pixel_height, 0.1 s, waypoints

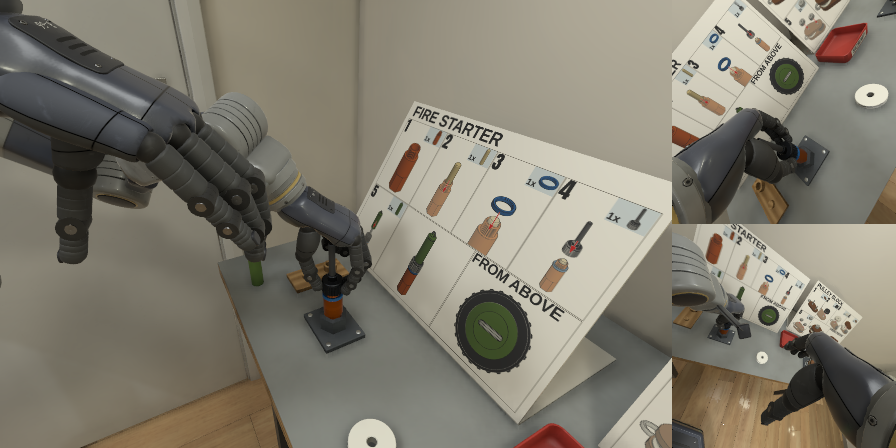R -119 137 215, 0 100 0, 98 0 20, 96, tips 15 -12 123, 21 106 124, 4 106 125, -13 107 122, -28 104 102. L -9 332 400, -1 100 0, -100 -1 -1, 23, tips 16 -27 124, 24 -65 126, 6 -66 125, -10 -43 56, -22 -41 51. Camera 421, -1 51 86, 100 1 0

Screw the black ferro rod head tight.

R165235283500500500500 L331280089500558500485t500483495i498511497m499508497r500500500l501501501
